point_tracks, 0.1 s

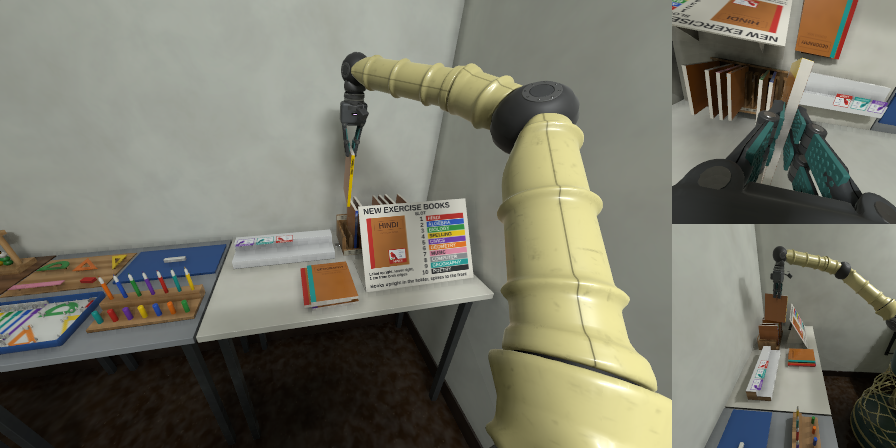R 50 -256 823, -3 83 56, -100 1 -7, 11. Base. Head -29 28. Camera 607, 0 -88 -47
0: (352.2, 110.7, 0.756)
1: (354.0, 148.7, 0.824)
2: (345.2, 148.6, 0.822)
base: (0.000, 0.000, 0.000)
head: (-0.505, 0.490)

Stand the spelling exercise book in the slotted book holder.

0: (365.2, 104.7, 0.771)
1: (365.0, 142.2, 0.841)
2: (359.4, 142.3, 0.839)
